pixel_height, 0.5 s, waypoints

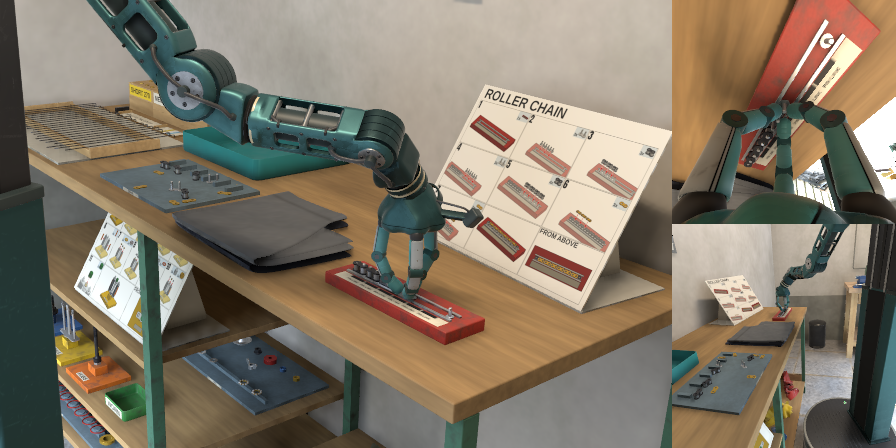R 119 512 1194, 0 100 0, -79 0 -62, 9, tips 0 -12 153, 11 6 152, -11 7 152. Base. Camera 551, 1 33 94, 100 -3 0

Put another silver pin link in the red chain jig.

R406284041500500500518t500490500i507504500m493504500 B500500500
